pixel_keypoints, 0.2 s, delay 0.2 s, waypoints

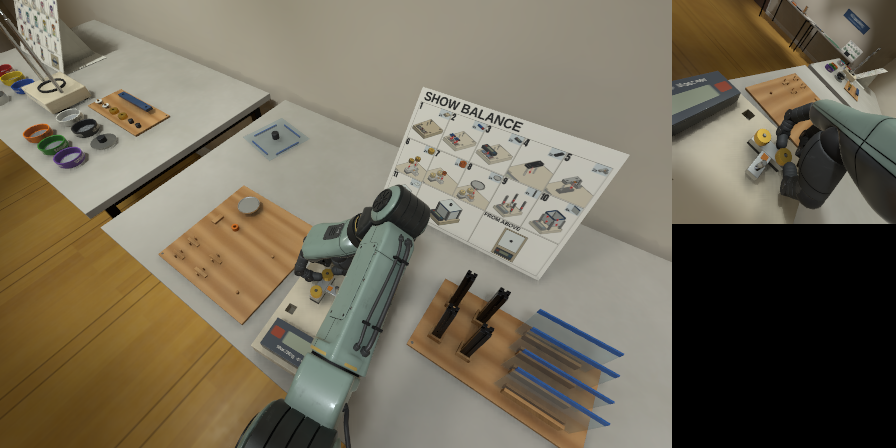R -19 108 685, 3 61 79, -94 -25 22, 2, tips 10 40 129, 35 70 131, 8 53 86, -13 49 77. Base. Camera 661, -3 -61 -79

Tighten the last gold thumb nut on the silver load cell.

R487527501494576502486573499t511501498i492499498m500500499r500500499 B500500500
